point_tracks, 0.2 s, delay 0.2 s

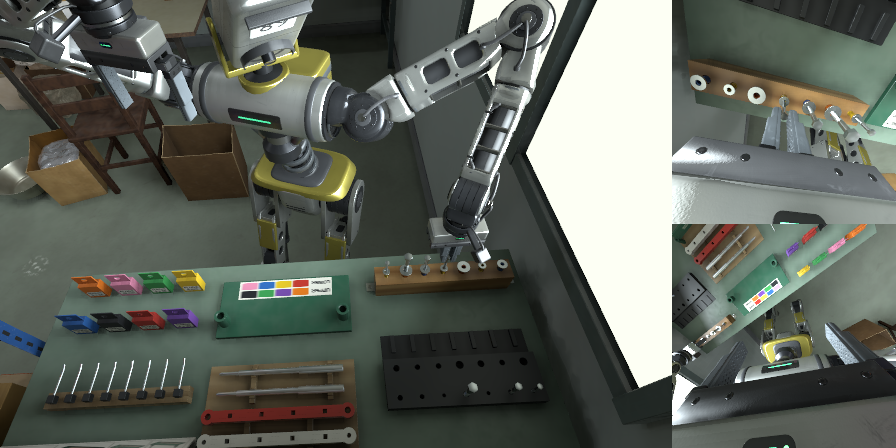R -277 -182 573, 6 59 81, -94 -23 24, 110. L 255 72 852, 6 59 81, -100 8 2, 10. Base. Camera 881, -6 -59 -81
0: (111.4, 24.1, 0.476)
1: (190.2, 110.6, 0.557)
2: (120.2, 97.4, 0.588)
10: (457.7, 223.7, 0.755)
11: (440.5, 255.2, 0.852)
12: (453.8, 254.2, 0.852)
base: (0.000, 0.000, 0.000)

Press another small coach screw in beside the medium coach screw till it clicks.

0: (111.7, 24.0, 0.476)
1: (190.4, 110.6, 0.557)
2: (120.4, 97.3, 0.588)
10: (457.1, 226.2, 0.761)
11: (442.3, 257.0, 0.858)
12: (451.0, 256.4, 0.858)
